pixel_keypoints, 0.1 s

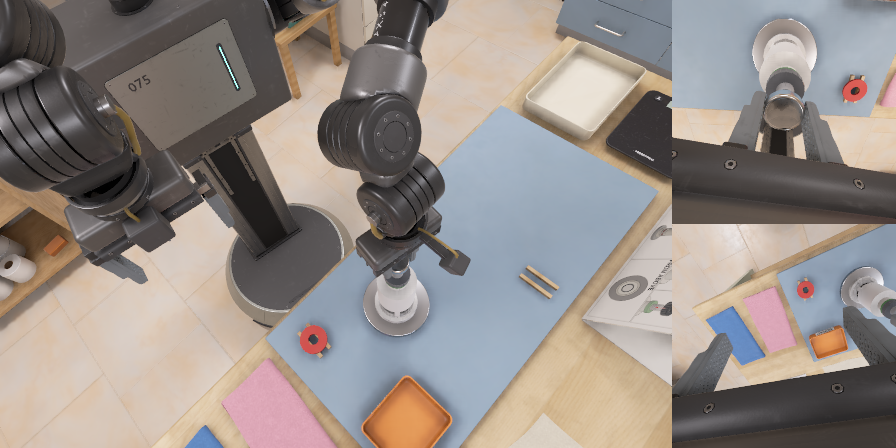R -185 24 479, 12 45 88, 81 -56 17, 110. L 96 59 621, 12 45 88, -81 56 -17, 36. Base. Camera 840, -12 -45 -88

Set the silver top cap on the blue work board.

R287450500298575500392484500 L569498499554563500579537499
